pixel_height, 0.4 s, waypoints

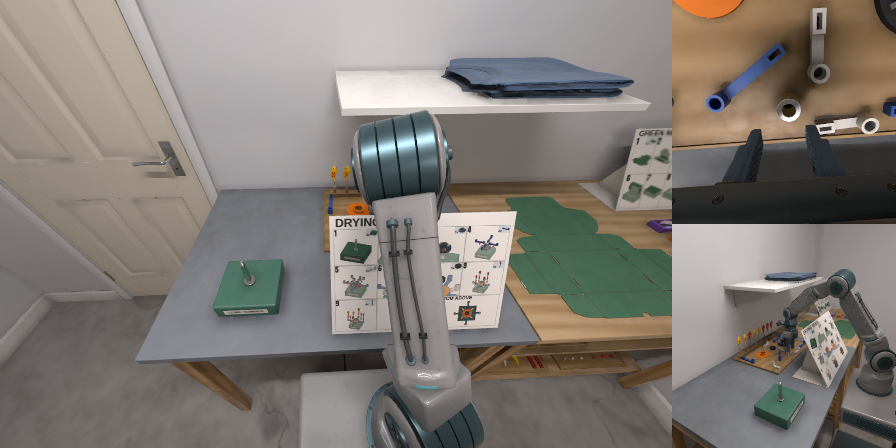R 155 550 544, 0 100 1, 100 0 4, 42. Base. Camera 616, 0 69 72, 100 0 0

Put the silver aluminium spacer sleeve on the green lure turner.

R384225065500500500500 B500500500
